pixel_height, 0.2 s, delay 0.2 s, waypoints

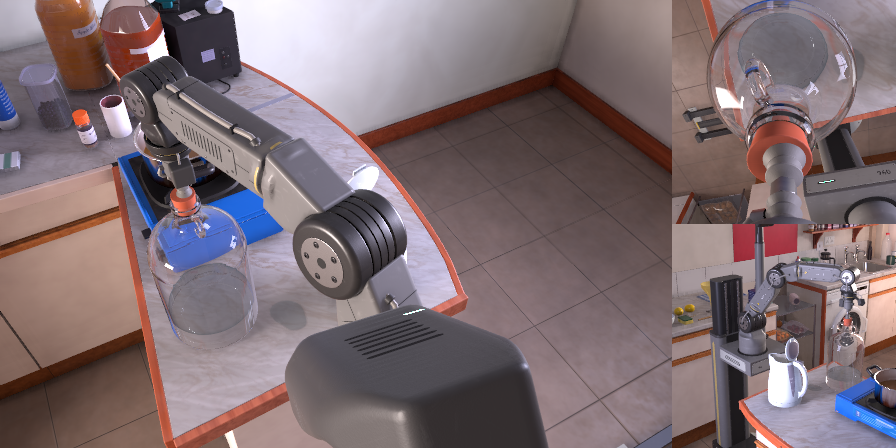R -243 669 679, 0 100 0, 89 0 46, 40. Base. Camera 996, -1 74 68, 100 1 0

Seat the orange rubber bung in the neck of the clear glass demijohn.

R188182347500500500500 B500499500
